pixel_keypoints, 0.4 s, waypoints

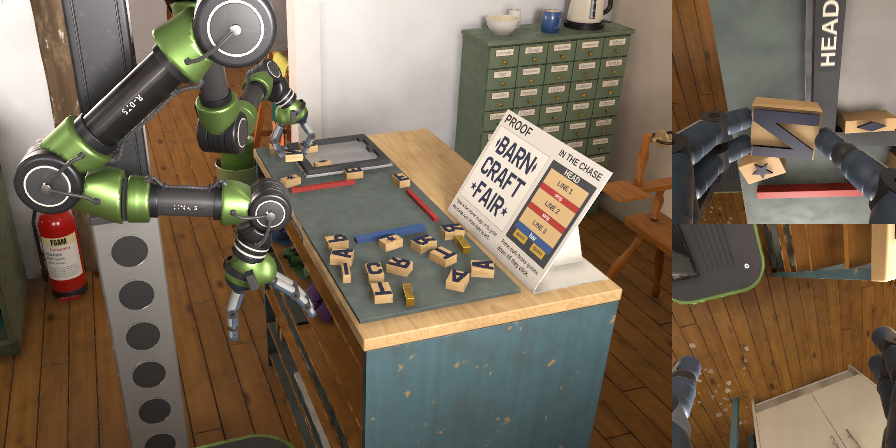R -118 176 1344, 27 83 49, 94 -33 3, 126, tips 0 -75 146, 12 74 147, -12 74 147. L -123 -209 2109, 1 89 46, 98 -9 16, 45, tips 0 32 145, 12 -31 147, -12 -31 146. Base. Camera 876, -1 -89 -47

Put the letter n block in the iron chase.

R413564500397662500472622500i500500500m500500500 L479322516488381516471383515t500490498i500509498m500509498 B500500500
